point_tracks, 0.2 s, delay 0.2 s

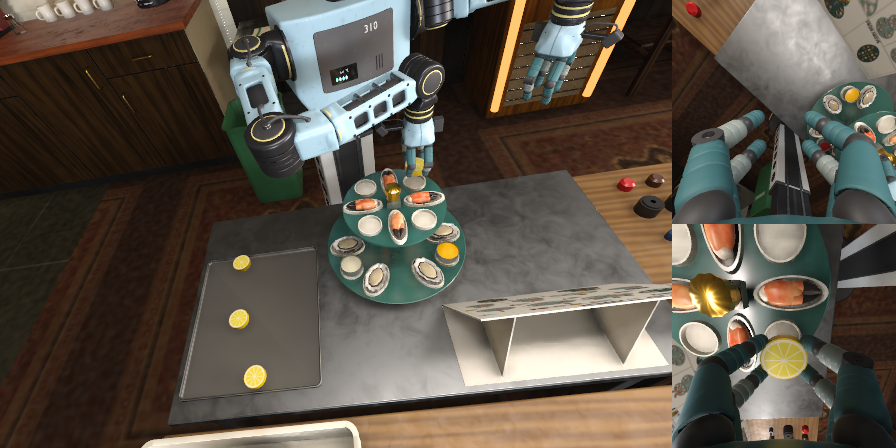R 192 -144 800, 14 63 77, -2 -77 63, 32, tips 19 -24 131, 19 24 131, -19 25 130, -19 -24 131. L 435 -284 698, 14 62 77, -65 65 -41, 41, tips 18 29 131, 19 -28 132, -19 -28 131, -19 29 131. Base. Camera 824, -15 -63 -77
0: (417.0, 120.6, 0.708)
1: (416.5, 170.7, 0.784)
2: (412.8, 156.6, 0.817)
3: (0.019, -0.024, 0.131)
4: (0.019, 0.024, 0.131)
5: (-0.019, 0.025, 0.130)
6: (-0.019, -0.024, 0.131)
10: (563.6, 26.3, 0.606)
11: (535.9, 95.0, 0.685)
12: (547.2, 81.1, 0.710)
13: (0.018, 0.029, 0.131)
14: (0.019, -0.028, 0.132)
15: (-0.019, -0.028, 0.131)
16: (-0.019, 0.029, 0.131)
base: (0.000, 0.000, 0.000)

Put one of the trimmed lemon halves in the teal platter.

0: (416.6, 128.2, 0.721)
1: (416.1, 174.6, 0.801)
2: (413.5, 164.5, 0.825)
3: (0.019, -0.018, 0.129)
4: (0.019, 0.014, 0.128)
5: (-0.018, 0.016, 0.128)
6: (-0.018, -0.014, 0.128)
10: (563.3, 26.4, 0.605)
11: (535.6, 95.1, 0.685)
12: (547.1, 81.1, 0.710)
16: (-0.019, 0.028, 0.131)
